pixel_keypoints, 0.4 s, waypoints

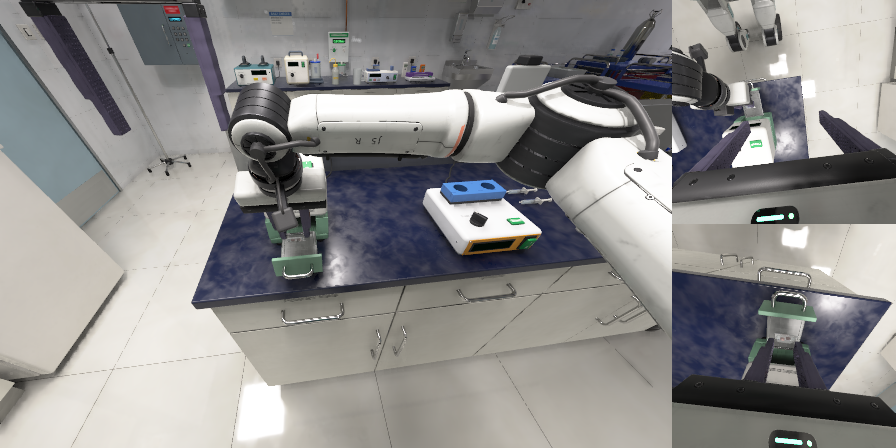R -86 15 468, -3 47 88, -99 7 -8, 37. L -228 -142 311, 0 75 66, -99 8 -10, 128. Camera 431, 0 -75 -66

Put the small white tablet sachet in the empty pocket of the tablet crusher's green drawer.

R450455523471503518447506518 L281165500
